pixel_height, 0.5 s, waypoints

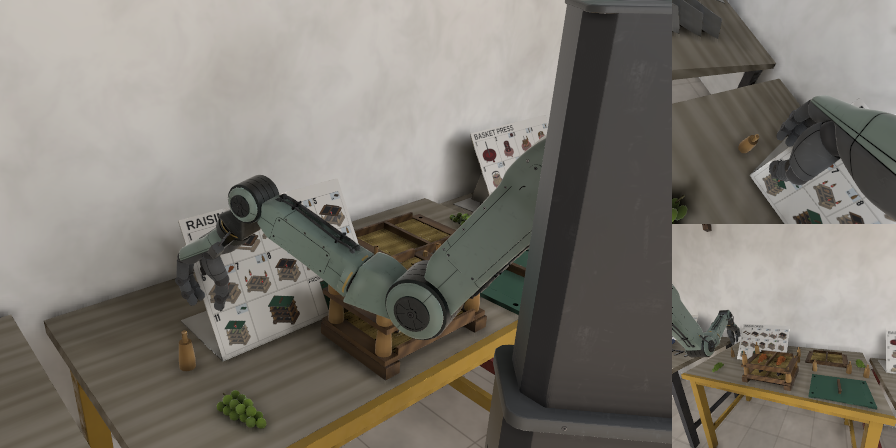R -244 632 1048, 4 100 3, -86 1 51, 38, tips 20 28 149, 31 85 150, 8 85 150, -13 49 79. Base. Camera 782, 0 41 91, 100 -1 0

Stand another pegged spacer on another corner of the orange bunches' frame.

R182318111496500504500t500500500m500500500r500500500 B500500500
